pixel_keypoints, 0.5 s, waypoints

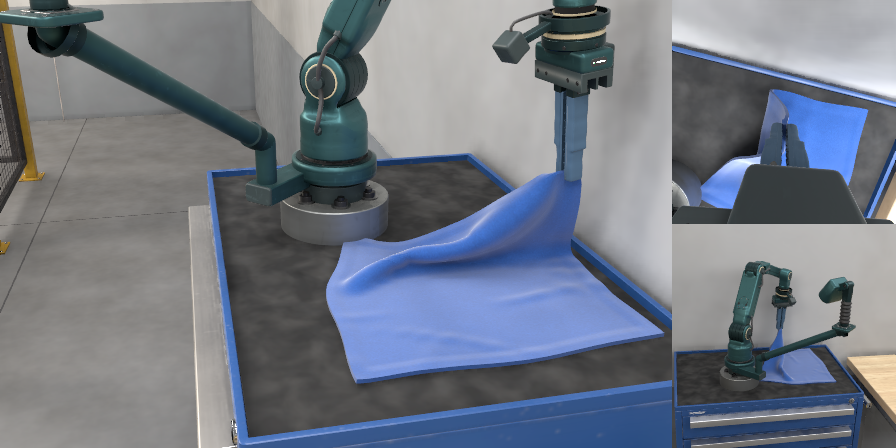R 262 -64 801, 11 89 44, 34 38 -86, 4. Camera 391, 0 -92 -39

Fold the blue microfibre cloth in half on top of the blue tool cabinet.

R799380406785537410798549412
